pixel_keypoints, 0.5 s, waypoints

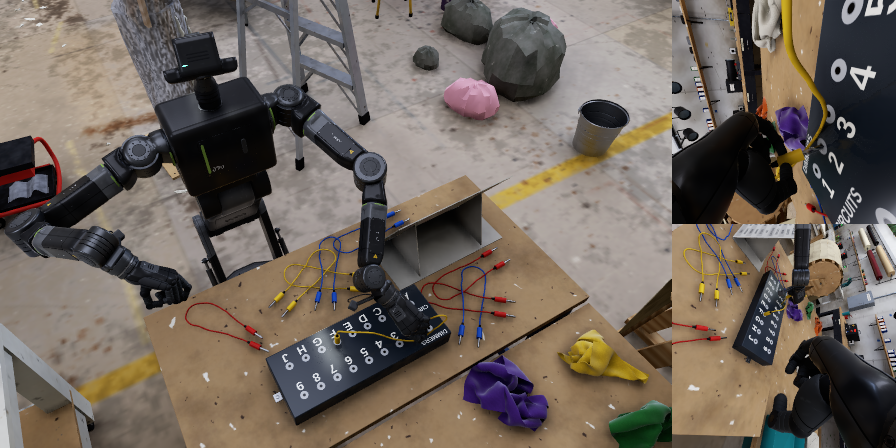R -394 196 1189, 13 89 43, 97 -20 13, 17, tips 17 25 106, 17 69 107, 6 43 74, -10 40 66, -21 39 60. L 245 285 1386, 73 27 63, -24 -76 61, 3, tips 18 -33 107, 19 -58 109, 6 -45 62, -10 -43 56, -22 -42 51. Base. Camera 1365, -3 -64 -77

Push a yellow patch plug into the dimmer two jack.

R321557500325624500345619500i500500500m500500500r500500500l499500499 L555644502583650500585657504t501486492i502515490m500500500r500500500l501500500 B500500500
